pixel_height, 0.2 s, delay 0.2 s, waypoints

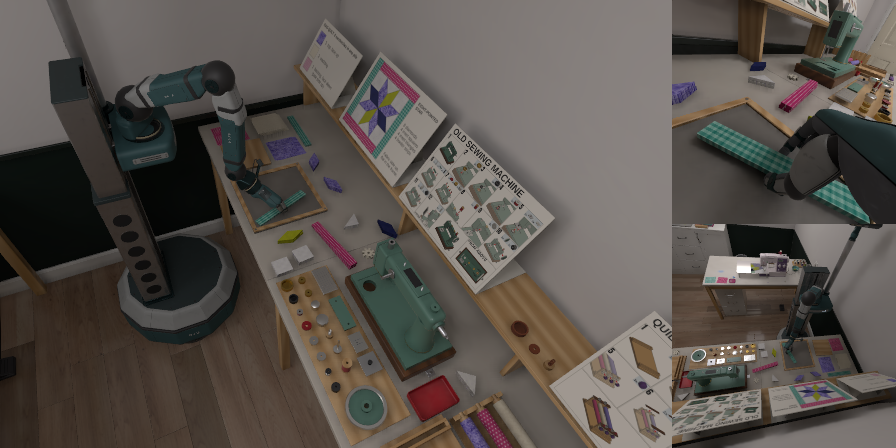R -131 1224 1146, 31 89 33, 73 0 -68, 15, tips 16 26 124, 15 69 125, 6 44 67. Base. Camera 1247, 5 75 66, 100 -7 0

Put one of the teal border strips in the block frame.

R281208023507511492485t500504499i501495499m500499500 B500500501
